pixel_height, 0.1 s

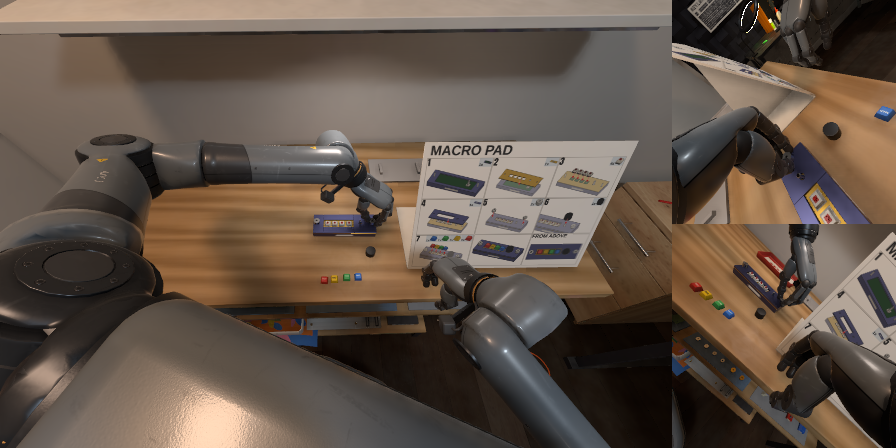R 213 541 188, 1 100 -5, -16 5 99, 31, tips 17 23 123, 26 71 125, 6 71 125, -13 40 67. L 95 554 388, 0 100 1, -98 0 19, 5, tips 16 -35 123, 25 -59 126, 6 -55 124, -14 -43 56. Head 22 56. Camera 595, 0 83 56, 100 0 0

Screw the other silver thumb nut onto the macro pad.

R434291053500500500499t500501500i500500500m500500500r500499499 L371218041500500500495t503495499i500506498m500499500r500501502
